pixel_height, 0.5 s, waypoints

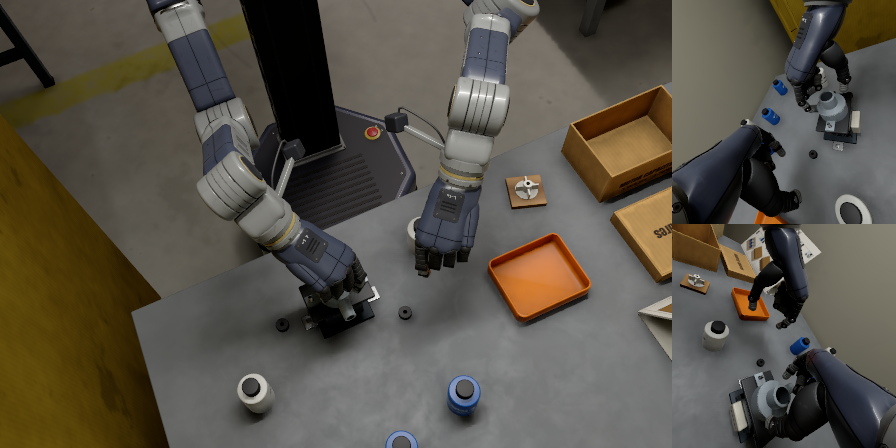R -95 901 402, 0 100 0, 89 0 -46, 37, tips 15 11 125, 15 83 126, 6 43 74, -10 40 66, -21 39 59. L 53 888 432, -1 100 0, 38 0 93, 34, tips 15 -13 124, 15 -80 125, 7 -43 74, -10 -40 66, -21 -39 59. Base. Camera 1027, -9 87 48, 99 10 0

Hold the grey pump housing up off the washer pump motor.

R333278123500500500473t500520500i500478500m500500500r500500500l500500500 L432250139500500500499t500500500i500500500m500500500r500500500l501500500 B500500500
